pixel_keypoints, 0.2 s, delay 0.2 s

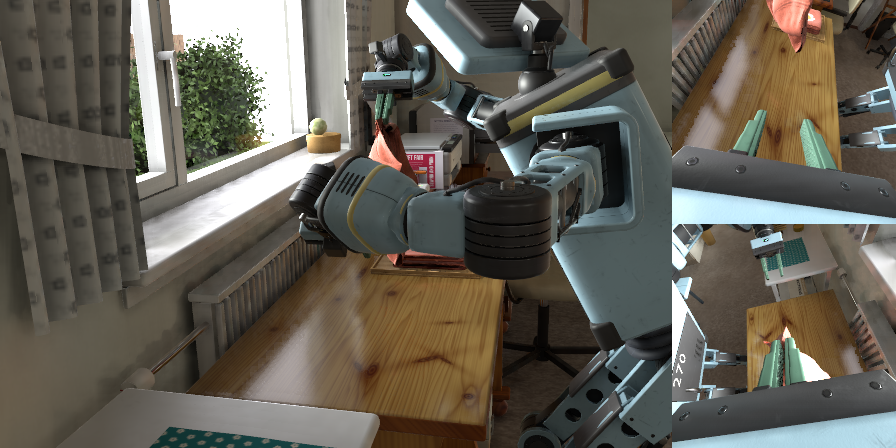R 100 -230 1464, -17 82 -54, -96 -2 27, 5. L 26 44 1162, 24 41 88, 96 3 -27, 45. Base. Camera 586, -5 -97 -25

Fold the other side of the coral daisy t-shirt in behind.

R554303520552365528544366527 L503507519534570506498567506 B500500500
